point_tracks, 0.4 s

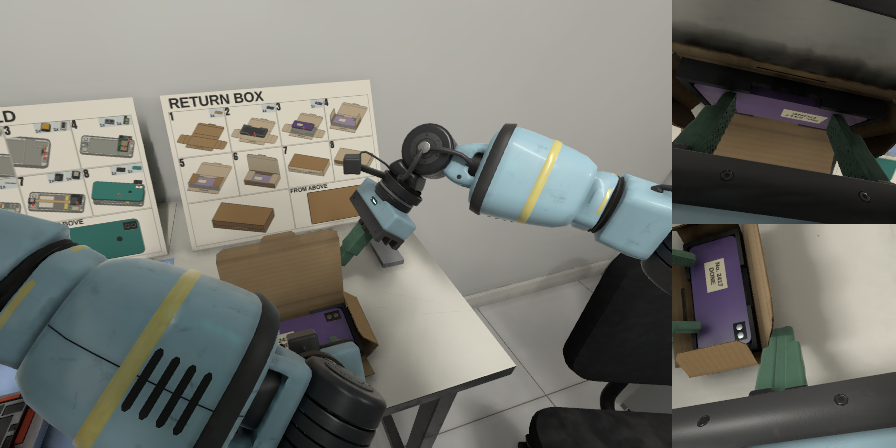R 11 53 529, -59 73 33, -29 -58 76, 0. L -49 177 445, -20 15 97, -96 17 -22, 86. Base. Camera 444, 0 -80 -61
0: (389.7, 199.4, 0.489)
1: (343.6, 259.6, 0.521)
2: (339.8, 251.5, 0.537)
10: (310.6, 382.1, 0.328)
11: (259.9, 363.6, 0.433)
12: (336.5, 343.6, 0.456)
base: (0.000, 0.000, 0.000)

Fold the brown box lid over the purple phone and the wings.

0: (386.5, 201.2, 0.446)
1: (349.3, 273.3, 0.483)
2: (342.1, 257.8, 0.510)
10: (310.6, 382.4, 0.330)
11: (259.4, 364.6, 0.434)
12: (335.9, 344.9, 0.459)
